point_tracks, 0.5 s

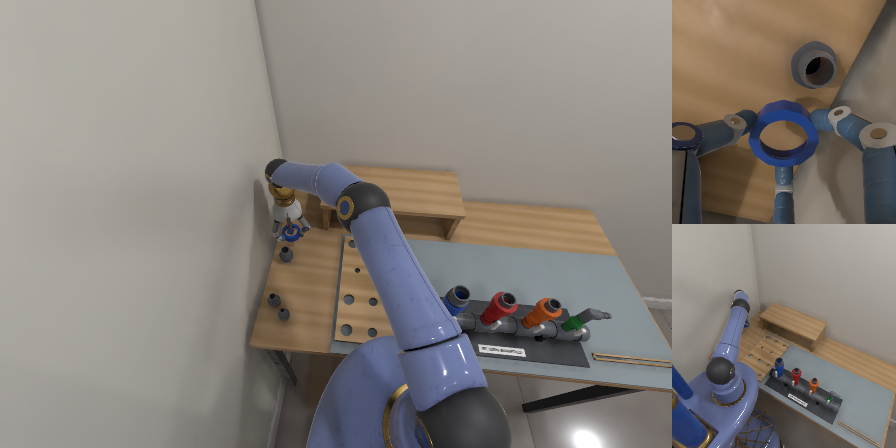R -147 23 956, 0 62 78, -96 -22 18, 51, tips 0 -34 146, 30 16 146, -28 17 145. Base. Camera 842, 0 -62 -79
0: (285.2, 205.7, 0.862)
1: (300.2, 232.6, 0.950)
2: (280.0, 227.6, 0.962)
3: (0.000, -0.034, 0.146)
4: (0.030, 0.016, 0.146)
5: (-0.028, 0.017, 0.145)
base: (0.000, 0.000, 0.000)

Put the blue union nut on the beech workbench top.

0: (285.4, 217.0, 0.909)
1: (297.8, 241.0, 0.998)
2: (282.8, 236.6, 1.010)
3: (0.000, -0.007, 0.135)
4: (-0.002, -0.004, 0.128)
5: (0.002, -0.003, 0.128)
